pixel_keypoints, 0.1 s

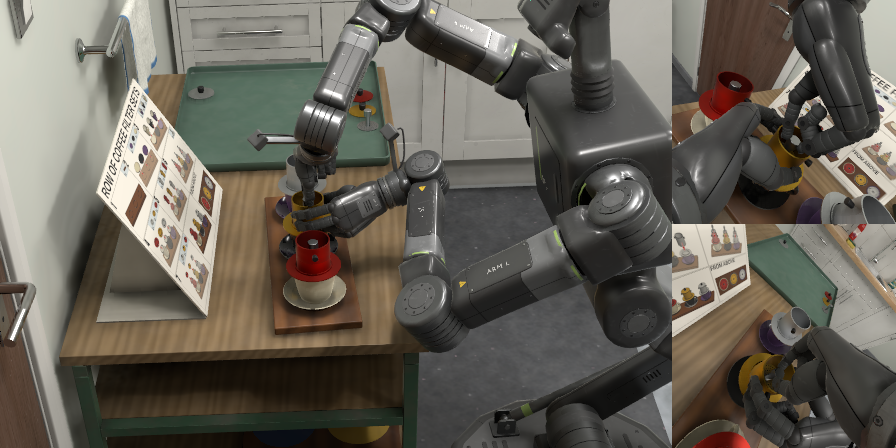R -50 -49 1793, 2 84 55, -14 -54 83, 4, tips 15 33 124, 16 59 125, 6 45 63, -10 43 56, -22 42 51. L -49 -25 1806, -79 11 61, 49 -49 72, 51, tips 16 -13 124, 24 -79 125, 7 -79 125, -10 -43 56, -22 -42 51. Base. Camera 1099, -2 -83 -56

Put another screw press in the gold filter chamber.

R468370499469462501473454498t504517494i503483494m500499500r500500500l500500500 L525466500480467497464489503t501470493i498514498m499514497r499500500l501500501 B500500500
